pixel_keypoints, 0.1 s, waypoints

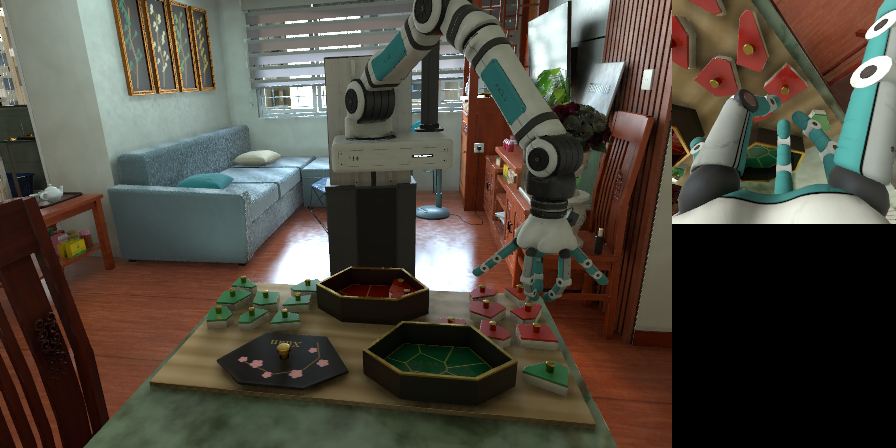R 383 124 838, 5 95 31, -27 31 -91, 22, tips 0 -19 147, 112 -36 130, 11 15 147, -11 15 146, -112 -36 130. Base. Camera 514, -5 -95 -31

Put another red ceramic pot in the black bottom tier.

R706533512699614508702627515t500500500i501500500m500500500r500500500l499499499 B500500500
